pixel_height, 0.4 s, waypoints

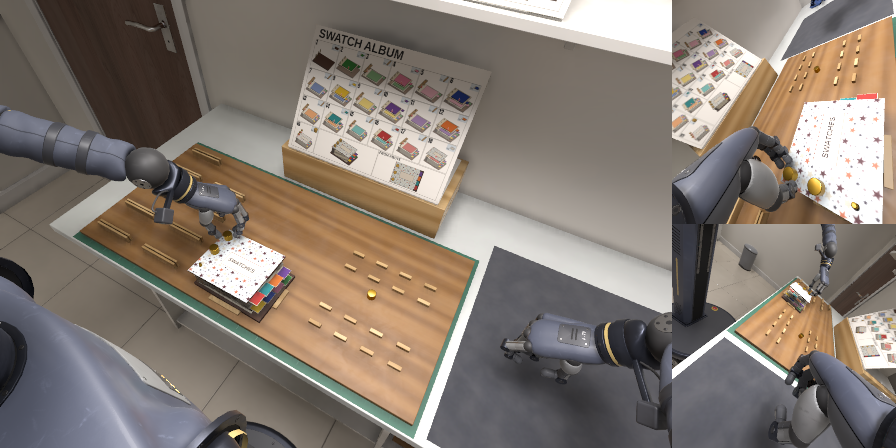R 349 633 233, 0 100 0, -88 0 48, 17, tips 17 24 107, 17 69 107, 6 43 74, -10 40 66, -21 39 60. L -220 654 532, -1 100 0, -95 -1 -30, 23, tips 15 -28 124, 23 -66 125, 7 -66 125, -10 -40 66, -21 -39 59. Base. Camera 748, 3 76 65, 100 -3 0

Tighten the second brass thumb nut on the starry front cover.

R528366115500500500501t500499500i500500500m500500499r500500499l500500499 L226231093501429500499t500500500i500500500m500500500r500500500l500500500 B500500500
